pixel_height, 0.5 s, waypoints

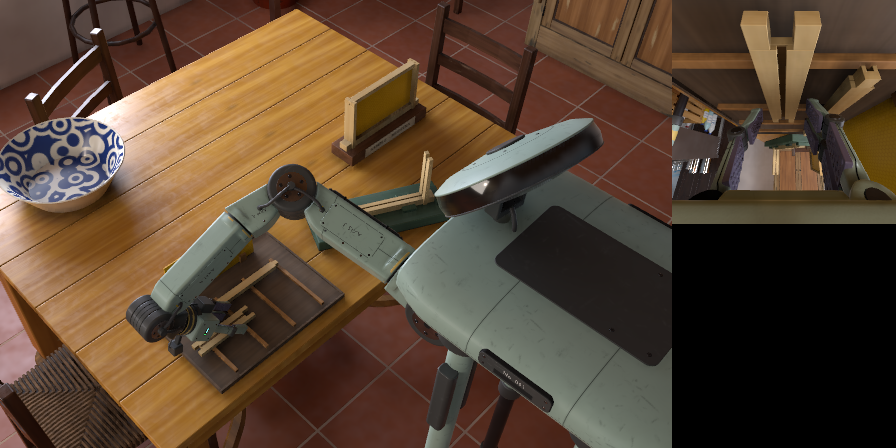R -215 1367 972, 50 71 49, -70 0 71, 54. Camera 1406, 1 74 68, 100 -1 0

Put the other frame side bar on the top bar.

R229319040500500500459
